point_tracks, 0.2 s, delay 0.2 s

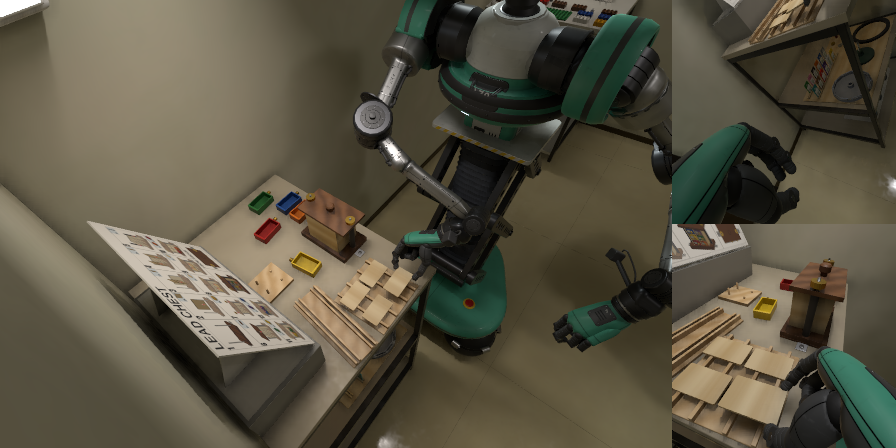R 180 119 948, -23 87 44, -79 -43 44, 25, tips 15 19 124, 15 74 125, 7 44 63, -10 42 56, -22 42 51. L 536 253 850, 10 63 77, 98 -20 4, 13, tips 15 -33 124, 24 -61 125, 7 -61 125, -10 -40 66, -21 -39 60. Base. Camera 1672, -9 -62 -78
0: (420.6, 229.1, 0.895)
1: (412.8, 273.6, 0.938)
2: (397.5, 265.0, 0.958)
3: (0.015, 0.019, 0.124)
4: (0.015, 0.074, 0.125)
5: (0.007, 0.044, 0.063)
6: (-0.010, 0.042, 0.056)
7: (-0.022, 0.042, 0.051)
10: (590.6, 309.7, 0.757)
11: (574.6, 331.2, 0.851)
12: (560.9, 334.3, 0.849)
13: (0.015, -0.033, 0.124)
14: (0.024, -0.061, 0.125)
15: (0.007, -0.061, 0.125)
16: (-0.010, -0.040, 0.066)
17: (-0.021, -0.039, 0.060)
base: (0.000, 0.000, 0.000)

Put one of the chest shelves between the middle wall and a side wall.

0: (420.8, 228.5, 0.893)
1: (410.3, 271.5, 0.940)
2: (400.1, 265.8, 0.953)
3: (0.015, 0.031, 0.122)
4: (0.016, 0.063, 0.123)
5: (0.007, 0.045, 0.063)
6: (-0.011, 0.043, 0.056)
7: (-0.021, 0.041, 0.051)
10: (590.5, 309.6, 0.757)
11: (574.5, 331.1, 0.851)
12: (560.8, 334.2, 0.849)
